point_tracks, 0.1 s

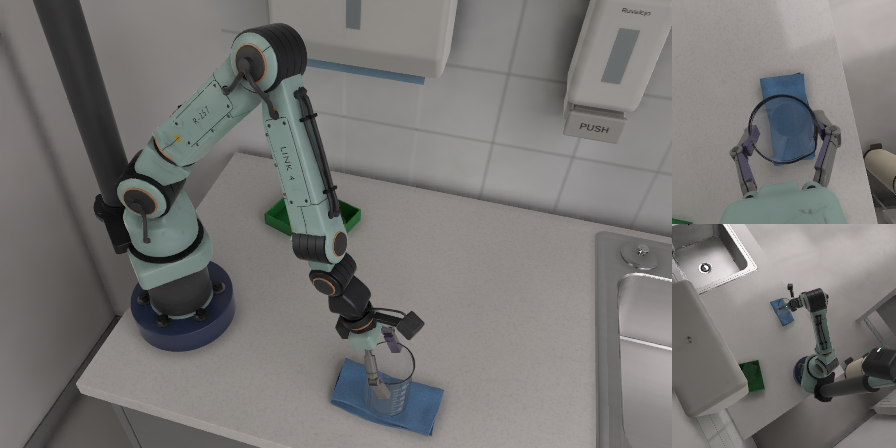R 76 207 865, 40 73 55, -28 67 -69, 68. Camera 839, 1 -72 -70
0: (356.5, 312.9, 0.799)
1: (394.6, 342.7, 0.896)
2: (381.1, 393.6, 0.835)

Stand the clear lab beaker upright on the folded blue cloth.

0: (356.5, 313.3, 0.800)
1: (396.3, 336.6, 0.904)
2: (379.1, 401.5, 0.828)
